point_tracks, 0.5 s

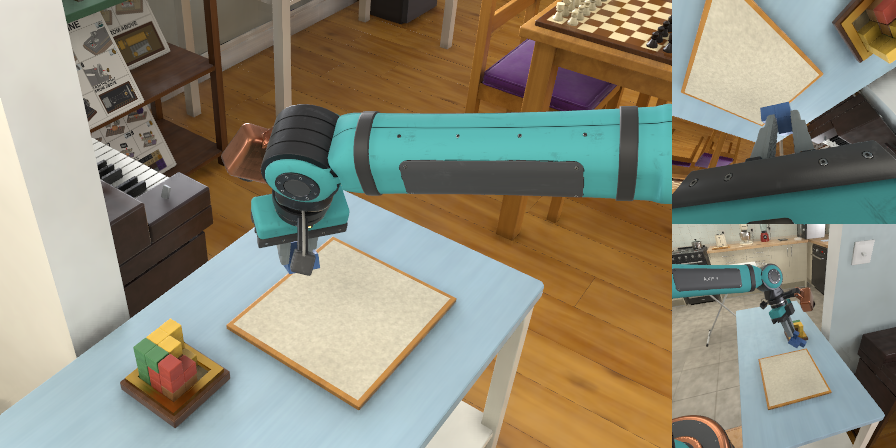R -54 37 983, -10 50 86, -96 18 -22, 20. Camera 808, 2 -78 -63
0: (299.9, 203.6, 0.880)
1: (309.1, 248.3, 0.987)
2: (279.6, 254.0, 0.978)

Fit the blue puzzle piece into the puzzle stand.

0: (260.5, 201.7, 0.863)
1: (275.6, 271.1, 0.947)
2: (263.8, 285.9, 0.925)
